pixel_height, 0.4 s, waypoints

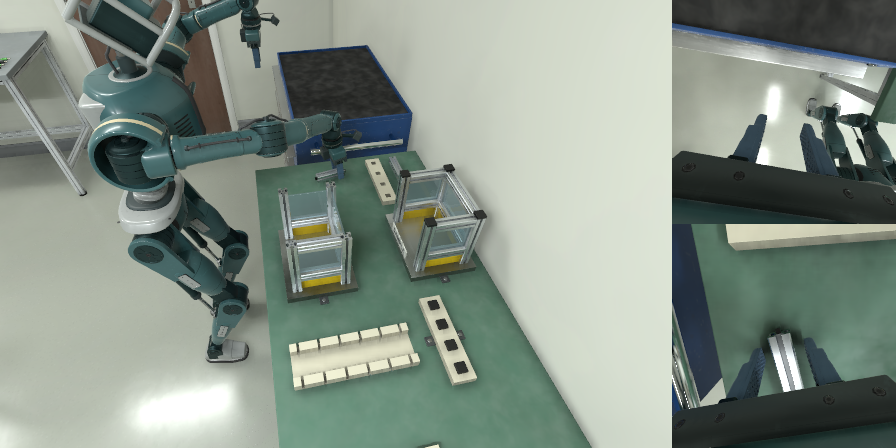R 6 835 1055, 13 99 5, 37 0 -93, 50. L -295 597 1409, 0 100 2, 13 2 -99, 43. Base. Camera 857, 0 73 69, 100 0 0

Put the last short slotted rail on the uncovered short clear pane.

R337171016500500500499 L257060261500501500500 B500500500
